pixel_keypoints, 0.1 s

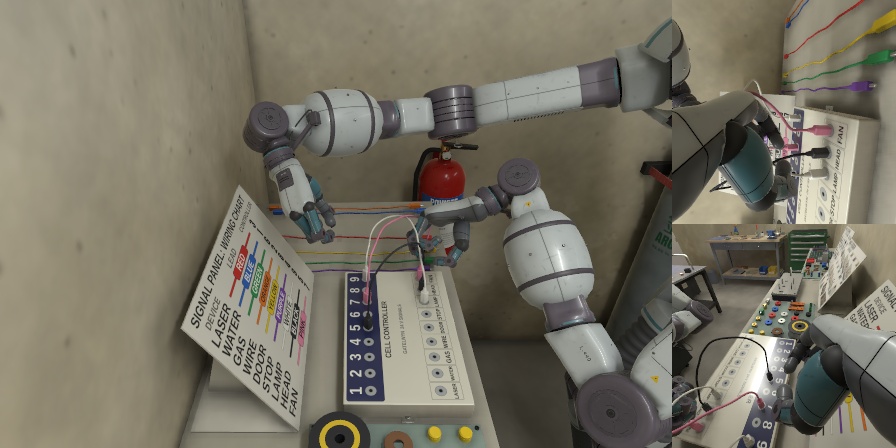R -9 17 943, 56 68 46, -7 60 -80, 8, tips 24 38 133, 26 79 135, 9 54 93. L 196 83 1004, -41 91 -9, 83 33 -45, 9, tips 24 -38 133, 26 -79 136, 9 -55 94. Base. Camera 761, -3 -83 -56

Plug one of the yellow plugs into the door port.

R460427526489487532488502528t500500500i500500500m500500500 L611465482599548489584539496t500501501i500500499m500500499 B500500500
